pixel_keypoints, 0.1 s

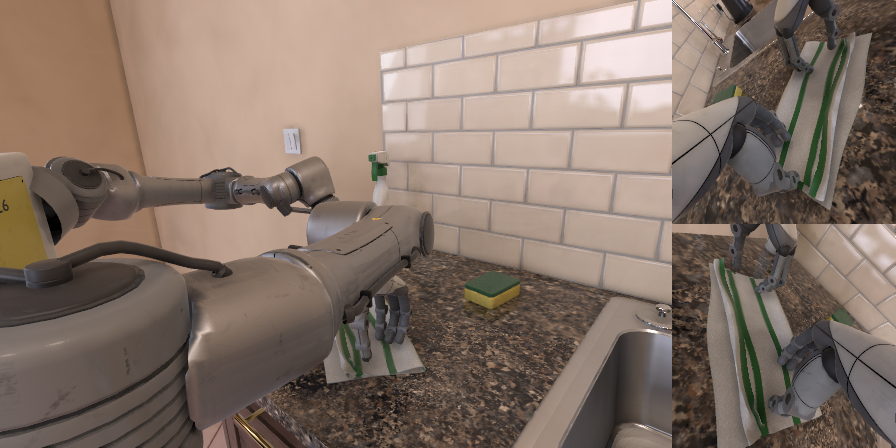R 62 187 609, 2 97 22, 56 -20 80, 46, tips 14 20 134, 25 82 136, 7 82 135, -11 83 132. L 21 123 803, -2 94 35, -83 -21 52, 46, tips 14 -20 134, 25 -82 135, 6 -81 135, -11 -82 131. Camera 1284, -7 -96 -28

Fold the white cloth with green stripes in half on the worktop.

R538568501526690497548661503t500501500i500501500m500501501r500500500 L510503514496575512519588517t500500500m500500500r500500500
